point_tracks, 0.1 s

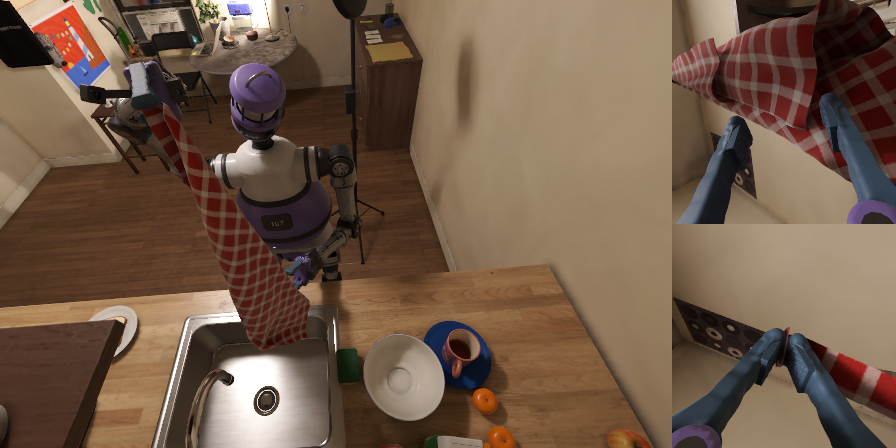R -238 -147 385, 39 49 -78, 18 79 58, 1. L -134 173 869, -24 21 -95, -11 96 24, 62. Camera 1004, -6 -63 -78
0: (154.9, 93.2, 0.479)
1: (143.6, 98.8, 0.379)
2: (152.5, 115.7, 0.391)
10: (302.6, 268.4, 0.983)
11: (287.3, 296.0, 0.879)
12: (289.4, 269.9, 0.859)

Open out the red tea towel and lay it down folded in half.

0: (154.8, 92.9, 0.479)
1: (143.7, 98.7, 0.379)
2: (152.1, 114.7, 0.391)
10: (300.4, 271.1, 0.965)
11: (284.6, 299.7, 0.862)
12: (286.6, 273.1, 0.842)
